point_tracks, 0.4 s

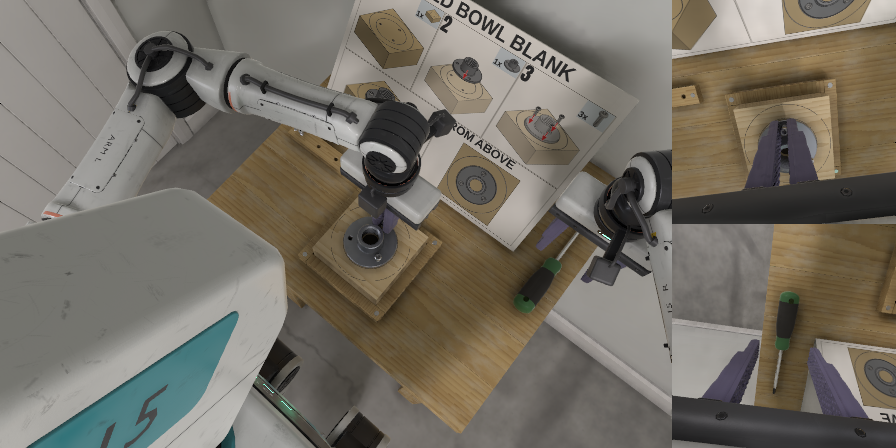R 329 47 746, 5 34 94, -76 -60 25, 64. L 75 -6 809, 5 34 94, 76 60 -26, 10. Base. Camera 1641, -5 -34 -94
0: (603.6, 228.2, 0.634)
1: (592.9, 274.2, 0.736)
2: (541.7, 237.8, 0.757)
10: (387.5, 188.0, 0.696)
11: (391.4, 225.0, 0.805)
12: (376.4, 213.6, 0.813)
base: (0.000, 0.000, 0.000)

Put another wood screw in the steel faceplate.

10: (386.6, 188.2, 0.700)
11: (393.9, 227.4, 0.808)
12: (373.0, 211.4, 0.818)
